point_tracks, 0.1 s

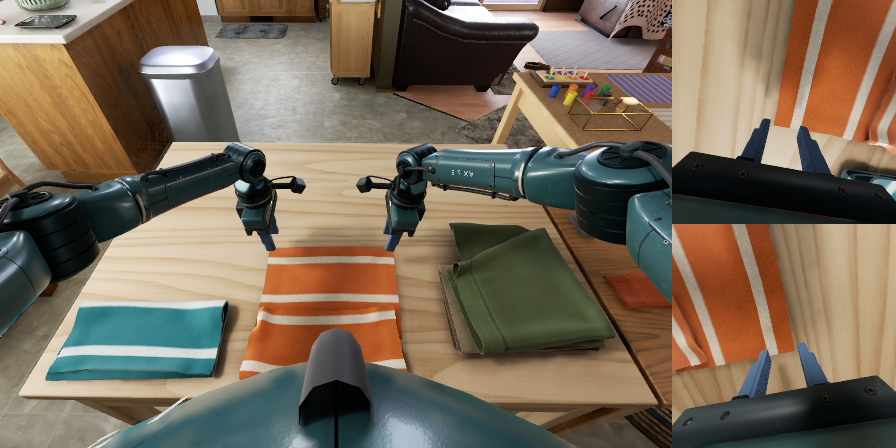R 121 31 727, -12 66 74, 1 -74 67, 38. L -145 30 726, 9 67 74, -2 74 -67, 38. Base. Head 0 48. Camera 1420, 0 -67 -74
0: (403.3, 198.8, 0.638)
1: (389.8, 247.2, 0.707)
2: (387.3, 227.2, 0.746)
10: (256.4, 197.8, 0.637)
11: (268.8, 246.7, 0.706)
12: (272.6, 226.7, 0.745)
base: (0.000, 0.000, 0.000)
head: (0.001, 0.837)

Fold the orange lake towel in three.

0: (402.8, 201.9, 0.644)
1: (389.4, 249.7, 0.713)
2: (386.9, 229.7, 0.752)
10: (257.1, 201.5, 0.643)
11: (269.3, 249.6, 0.713)
12: (273.1, 229.6, 0.752)
head: (0.002, 0.837)
